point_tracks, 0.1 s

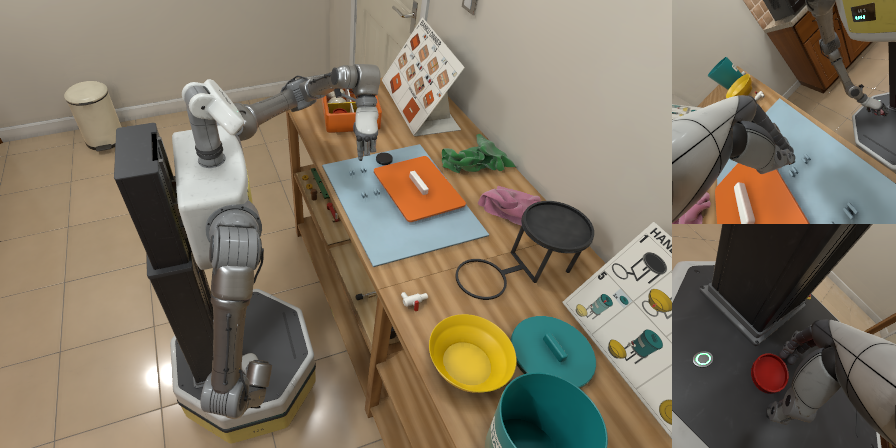R -317 559 1739, -1 69 72, -50 -63 60, 69, tips 12 9 134, 26 93 135, 7 93 136, -11 43 71. L 80 -216 1492, 1 72 69, -5 -69 72, 0, tips 18 -45 135, 20 -56 136, 7 -47 76, -11 -44 67. Base. Camera 1919, 0 -69 -72
0: (243.8, 360.2, 1.653)
1: (252.9, 386.3, 1.713)
2: (243.5, 366.4, 1.766)
3: (0.012, 0.009, 0.134)
4: (0.026, 0.093, 0.135)
5: (0.007, 0.093, 0.136)
6: (-0.011, 0.043, 0.071)
10: (361.8, 120.8, 1.409)
11: (360.3, 152.2, 1.499)
12: (360.8, 156.0, 1.485)
13: (0.018, -0.045, 0.135)
14: (0.020, -0.056, 0.136)
15: (0.007, -0.047, 0.076)
16: (-0.011, -0.044, 0.067)
base: (0.000, 0.000, 0.000)

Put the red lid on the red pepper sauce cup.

0: (241.6, 360.4, 1.650)
1: (251.7, 385.7, 1.712)
2: (240.5, 366.8, 1.762)
3: (0.011, 0.009, 0.134)
5: (0.007, 0.094, 0.136)
10: (361.9, 120.8, 1.409)
11: (360.3, 152.2, 1.499)
12: (360.9, 156.0, 1.485)
13: (0.019, -0.054, 0.132)
14: (0.020, -0.047, 0.133)
15: (0.007, -0.047, 0.073)
16: (-0.011, -0.044, 0.064)
